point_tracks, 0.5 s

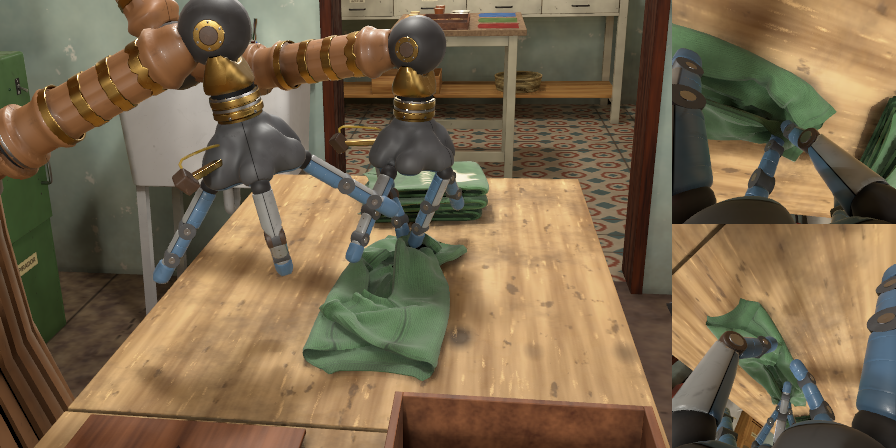R -69 36 1050, 24 90 37, -16 -34 93, 33, tips 0 -27 179, 146 0 157, 0 26 179, -146 0 158. L 111 13 1286, -1 93 37, -77 -24 59, 0, tips 0 7 182, 135 0 166, -1 -9 184, -137 0 165. Camera 500, -3 -94 -34
0: (253.2, 162.6, 1.006)
1: (281.7, 260.2, 1.025)
2: (277.4, 244.4, 1.074)
3: (0.000, -0.027, 0.179)
4: (0.146, 0.000, 0.157)
5: (0.000, 0.026, 0.179)
6: (-0.146, 0.000, 0.158)
10: (411.2, 155.7, 1.242)
11: (402.6, 229.8, 1.292)
12: (413.4, 233.0, 1.280)
13: (0.000, 0.007, 0.182)
14: (0.135, 0.000, 0.166)
15: (-0.001, -0.009, 0.184)
16: (-0.137, 0.000, 0.165)

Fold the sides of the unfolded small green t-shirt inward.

0: (253.9, 163.0, 1.005)
1: (282.4, 260.7, 1.025)
2: (278.1, 244.9, 1.074)
3: (0.000, -0.026, 0.179)
4: (0.145, 0.000, 0.158)
10: (411.6, 156.8, 1.242)
11: (403.1, 230.9, 1.292)
12: (413.8, 234.1, 1.280)
13: (0.000, -0.026, 0.160)
14: (0.121, 0.000, 0.175)
15: (0.000, 0.038, 0.149)
16: (-0.121, 0.000, 0.175)
